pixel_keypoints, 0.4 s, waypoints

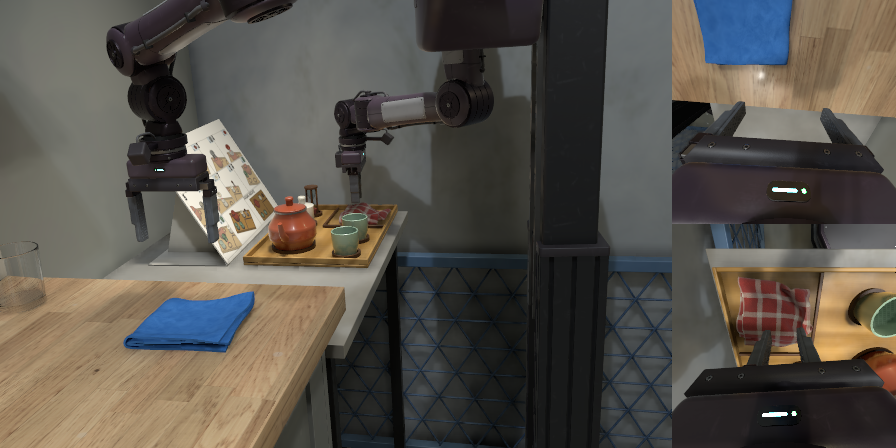R 51 -71 1690, 7 95 30, -15 31 -94, 36. L -246 15 1039, 7 95 30, -97 -1 25, 110. Base. Camera 515, -7 -95 -30

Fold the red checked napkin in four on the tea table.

R516410487520476485518484489 L331399500304512499380513499 B500500500
